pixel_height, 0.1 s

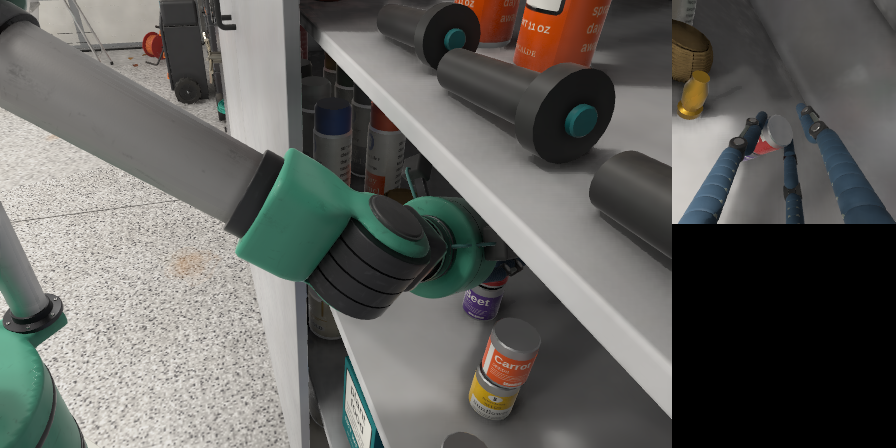R 222 367 484, 65 42 64, 30 -91 29, 53. Camera 491, 1 58 81, 100 -2 0

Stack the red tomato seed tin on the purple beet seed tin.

R501239121500500500462
